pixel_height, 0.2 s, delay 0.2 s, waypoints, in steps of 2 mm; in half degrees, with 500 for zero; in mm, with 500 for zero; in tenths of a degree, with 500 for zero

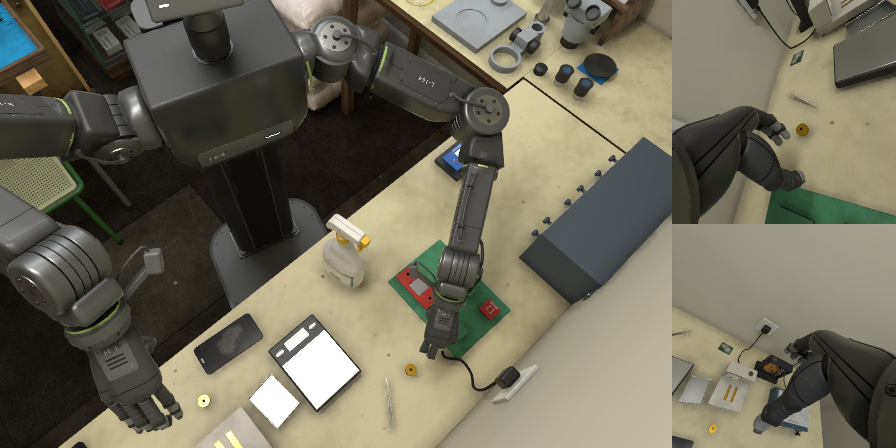R -222 621 80, 0 100 0, 44 0 -90, 81, tips 13 -10 103, 18 89 104, 3 89 105, -11 90 102, -24 88 86. L 195 1006 215, -1 100 1, 20 -1 98, 44, tips 13 -11 104, 20 -68 105, 5 -67 105, -8 -34 56, -18 -33 50. Base. Camera 1903, 0 90 43, 100 0 0

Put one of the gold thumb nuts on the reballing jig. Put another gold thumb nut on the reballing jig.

R161376641 L415358439499502500500t500500500i500500500m500500500r500500499l500499499 B500500499
